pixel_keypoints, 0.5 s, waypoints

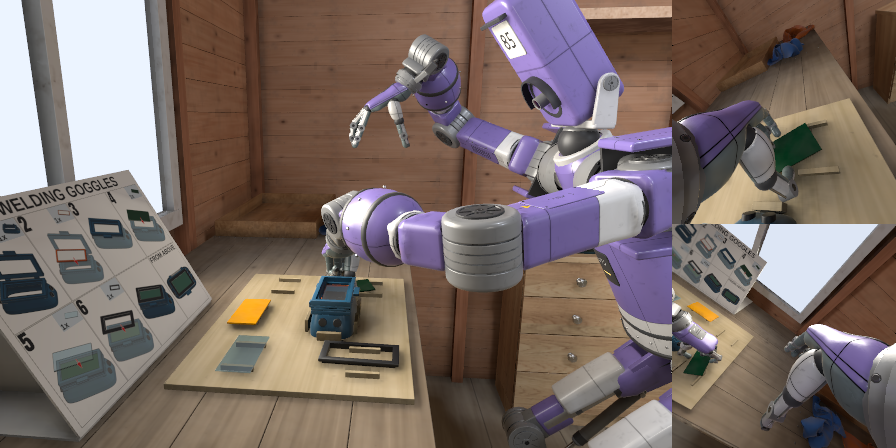R 103 -189 1087, 0 97 23, -100 -1 7, 96, tips 15 -12 123, 21 106 124, 4 106 125, -13 107 122. L 27 134 979, 10 94 32, 25 29 -93, 33, tips 15 -13 109, 15 -80 110, 6 -44 74, -10 -40 66. Camera 365, 0 -97 -23

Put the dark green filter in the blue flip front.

R544298500 L506516500515603504509589497t501495497i501503498m500500500r500500500
